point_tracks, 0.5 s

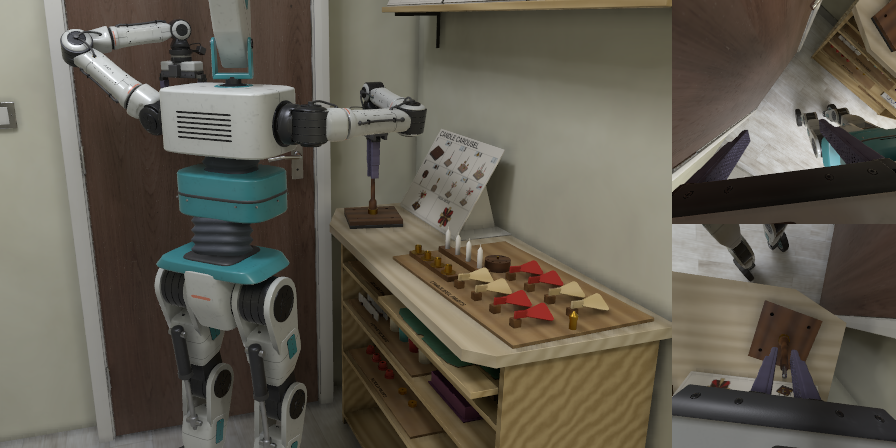R 119 -161 2210, 1 96 29, -29 -28 92, 24. L -470 -337 2150, 1 96 29, 89 12 -44, 128. Base. Camera 1492, -1 -96 -29
0: (372.3, 135.4, 2.175)
1: (374.3, 174.1, 2.190)
2: (369.8, 171.3, 2.230)
10: (181.6, 75.6, 2.116)
11: (203.6, 116.2, 2.118)
12: (165.9, 113.5, 2.183)
base: (0.000, 0.000, 0.000)

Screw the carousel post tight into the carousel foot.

0: (372.3, 135.9, 2.176)
1: (378.4, 173.7, 2.202)
2: (365.5, 172.6, 2.218)
10: (181.6, 76.0, 2.116)
11: (203.6, 116.5, 2.118)
12: (165.9, 113.9, 2.183)
